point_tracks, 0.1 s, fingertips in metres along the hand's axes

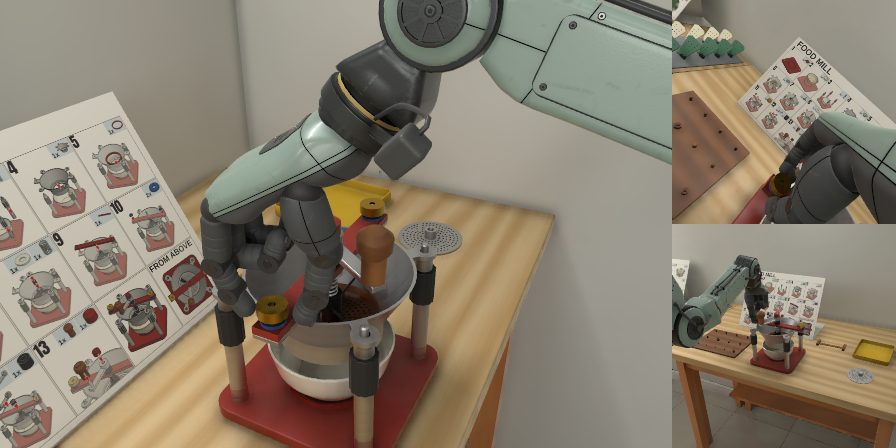R -51 64 484, 2 87 49, -97 -10 22, 18, tips 20 30 149, 20 82 150, 8 53 88, -13 49 80. Base. Camera 482, -2 -87 -50
0: (261.2, 167.4, 0.426)
1: (294.9, 304.2, 0.480)
2: (250.9, 298.2, 0.488)
3 thumb: (0.020, 0.030, 0.149)
4 index: (0.020, 0.082, 0.150)
5 middle: (0.008, 0.053, 0.088)
6 ring: (-0.013, 0.049, 0.080)
base: (0.000, 0.000, 0.000)

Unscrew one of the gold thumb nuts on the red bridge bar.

0: (260.1, 167.7, 0.425)
1: (291.7, 307.6, 0.476)
2: (252.9, 294.2, 0.493)
3 thumb: (0.020, 0.030, 0.148)
5 middle: (0.008, 0.053, 0.090)
6 ring: (-0.013, 0.049, 0.079)
